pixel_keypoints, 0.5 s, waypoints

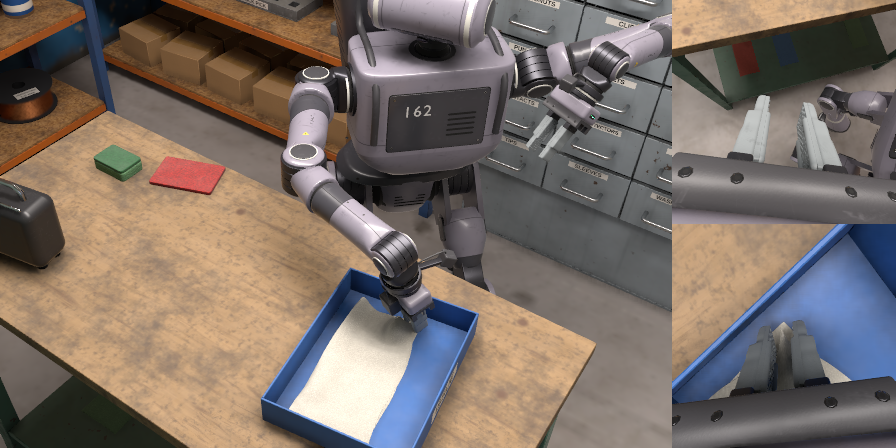R 147 177 1473, 24 61 76, 53 57 -63, 19. L 406 -148 1578, -56 78 28, -49 -58 65, 29. Camera 1146, 1 -74 -67

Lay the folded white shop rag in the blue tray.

R566575490570619492585643489 L740313500
